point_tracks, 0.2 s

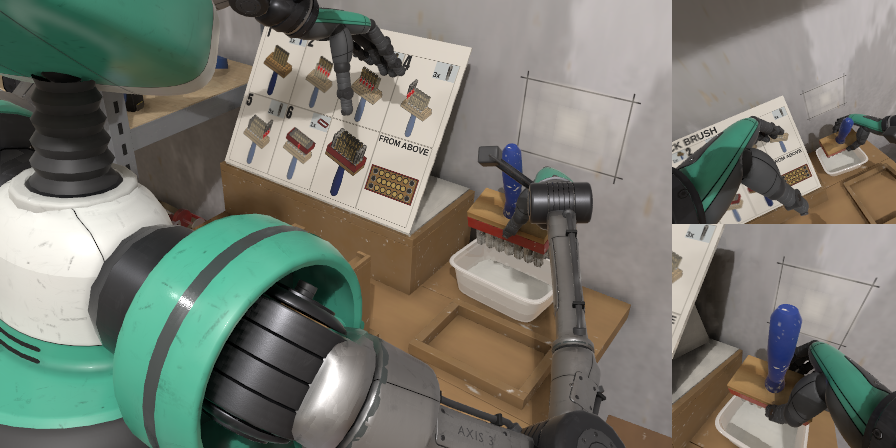R 282 -15 1024, -18 45 87, 59 -66 46, 54, tips 16 9 125, 21 78 125, 4 78 125, -12 78 122, -28 79 110. L 51 -192 942, 40 82 41, -62 57 -53, 96, tips 15 12 123, 21 -104 125, 4 -106 126, -12 -107 122, -28 -105 102. Base. Camera 692, -1 -85 -53
0: (557.4, 172.3, 0.919)
1: (509.1, 229.7, 1.007)
2: (531.9, 197.7, 1.041)
3: (0.016, 0.009, 0.125)
4: (0.021, 0.078, 0.125)
5: (0.004, 0.078, 0.125)
6: (-0.012, 0.078, 0.122)
7: (-0.028, 0.079, 0.110)
10: (337.5, 3.3, 0.892)
11: (345.9, 105.3, 0.911)
12: (395.5, 66.7, 0.973)
13: (0.015, 0.012, 0.123)
14: (0.021, -0.104, 0.125)
15: (0.004, -0.106, 0.126)
16: (-0.012, -0.107, 0.122)
17: (-0.028, -0.105, 0.102)
base: (0.000, 0.000, 0.000)

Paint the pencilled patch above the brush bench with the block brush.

0: (557.0, 174.0, 0.919)
1: (510.6, 228.6, 1.009)
2: (529.3, 203.4, 1.037)
3: (0.017, 0.039, 0.120)
4: (0.021, 0.063, 0.122)
5: (0.004, 0.072, 0.123)
6: (-0.012, 0.075, 0.121)
10: (337.4, 3.3, 0.892)
11: (345.9, 105.3, 0.911)
12: (395.5, 66.7, 0.973)
13: (0.015, 0.012, 0.122)
14: (0.022, -0.106, 0.124)
16: (-0.013, -0.106, 0.122)
17: (-0.028, -0.104, 0.102)
